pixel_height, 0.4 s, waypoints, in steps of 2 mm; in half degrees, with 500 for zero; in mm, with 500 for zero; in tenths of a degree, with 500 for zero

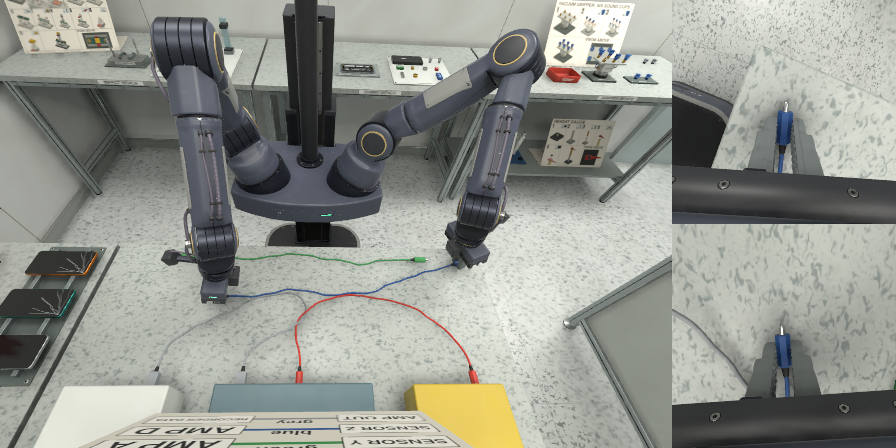R -247 675 322, -21 98 -2, -9 0 100, 13. L 362 676 434, 19 98 6, 32 0 -95, 13. Base. Camera 1490, 4 77 63, 100 -5 0

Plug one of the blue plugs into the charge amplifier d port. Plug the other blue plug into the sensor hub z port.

R219292437500467500488 L463259437500542500487 B500500500
